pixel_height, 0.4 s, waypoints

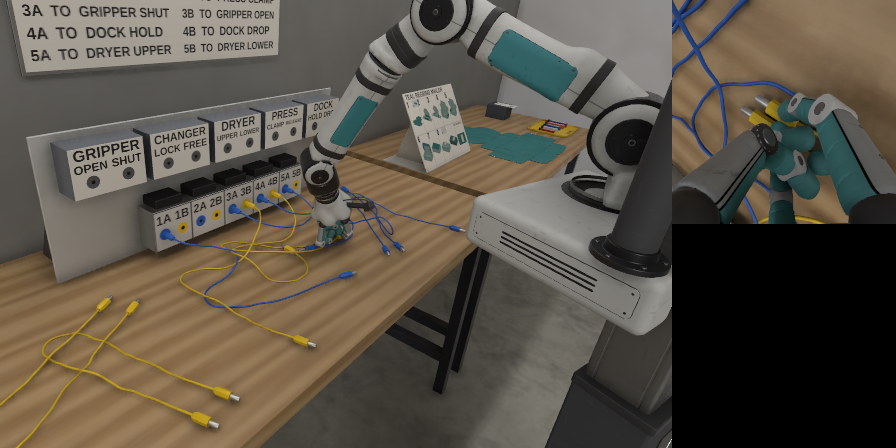R 60 573 1096, 28 86 42, -88 41 -25, 28, tips 0 29 99, 8 -6 145, 16 22 108, -9 5 145, 14 5 118. Base. Camera 593, 4 45 89, 100 -9 0

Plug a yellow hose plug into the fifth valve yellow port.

R341227032500500500499t500499501i482509486m500500500r515488487l501501498
